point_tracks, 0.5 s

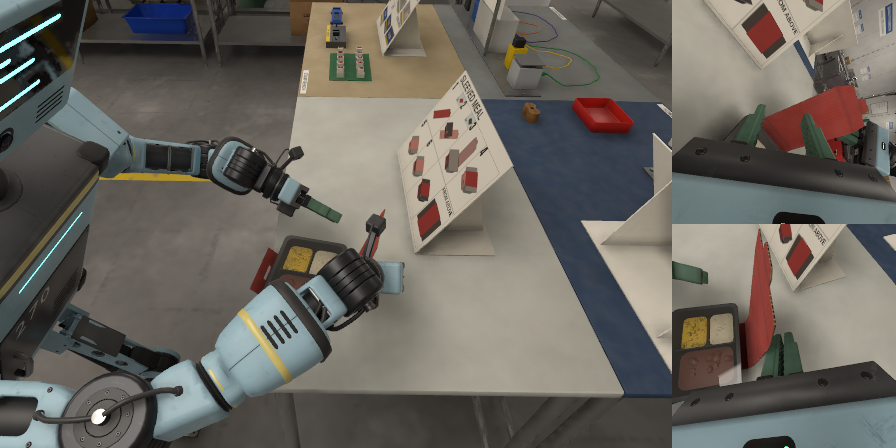R 80 88 749, 30 5 95, 95 1 -30, 3. L -6 -16 868, 87 47 13, 13 3 -99, 50. Base. Camera 1593, 1 -71 -70
0: (363.4, 276.3, 0.635)
1: (372.5, 270.9, 0.753)
2: (385.1, 271.5, 0.745)
10: (282.2, 188.0, 0.853)
11: (334.5, 215.5, 0.834)
12: (330.5, 215.1, 0.903)
base: (0.000, 0.000, 0.000)

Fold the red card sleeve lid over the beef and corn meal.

0: (363.3, 276.0, 0.635)
1: (371.5, 270.7, 0.753)
2: (385.9, 271.4, 0.745)
10: (282.2, 187.9, 0.853)
11: (334.4, 215.4, 0.834)
12: (330.4, 215.0, 0.903)
base: (-0.019, 0.003, 0.000)
